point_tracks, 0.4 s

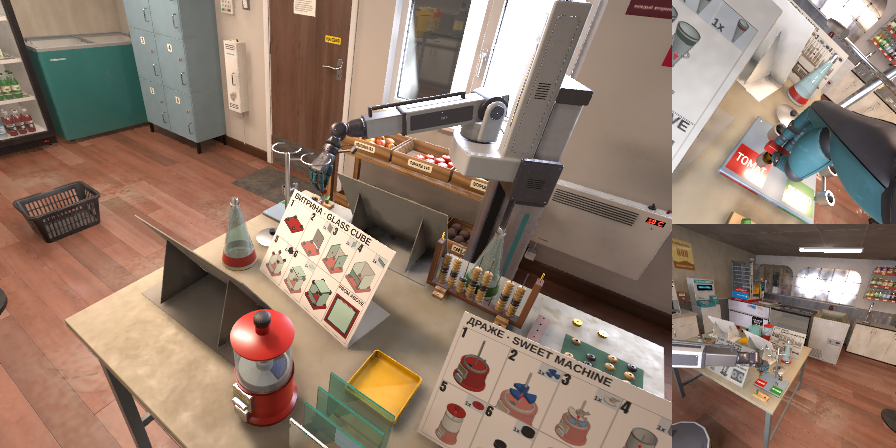R -55 -145 1504, -7 87 49, -58 36 -73, 7, tips 16 36 121, 22 58 122, 5 58 123, -12 53 120, -28 55 107. Base. Camera 845, 7 -83 -55
0: (322.7, 157.6, 1.445)
1: (323.3, 185.6, 1.513)
2: (319.2, 187.5, 1.494)
3: (0.016, 0.036, 0.121)
4: (0.022, 0.058, 0.122)
5: (0.005, 0.058, 0.123)
6: (-0.012, 0.053, 0.120)
7: (-0.028, 0.055, 0.107)
base: (0.000, 0.000, 0.000)

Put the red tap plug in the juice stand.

0: (322.8, 160.2, 1.451)
1: (322.8, 188.2, 1.517)
2: (319.7, 189.7, 1.503)
3: (0.016, 0.056, 0.113)
4: (0.020, 0.045, 0.118)
5: (0.005, 0.048, 0.119)
6: (-0.012, 0.053, 0.119)
